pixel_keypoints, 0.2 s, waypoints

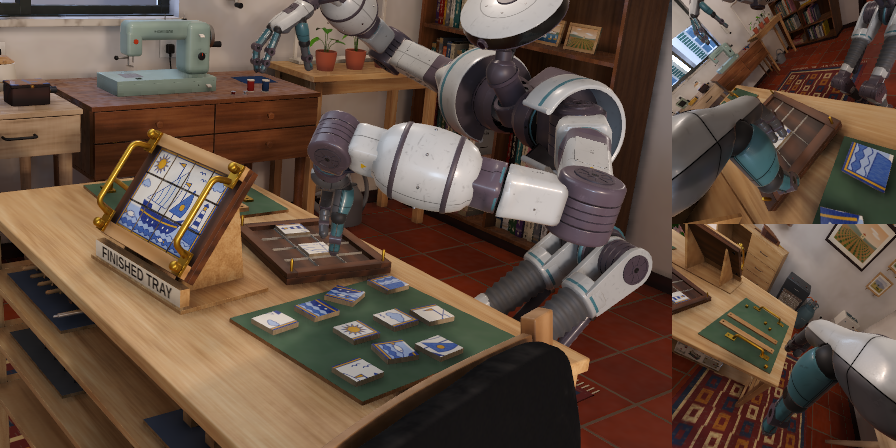R -132 -412 2400, -8 94 33, -83 12 -54, 119, tips 21 -14 152, 30 130 154, 6 130 155. L -6 25 1802, -9 94 33, 6 34 -94, 69, tips 22 -13 153, 30 -102 154, 6 -102 155. Base. Camera 693, 8 -94 -32

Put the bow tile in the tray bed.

R451193500t500500500i500500500 L506441478499543476504518480t500500500i500500500m500501500 B500500500
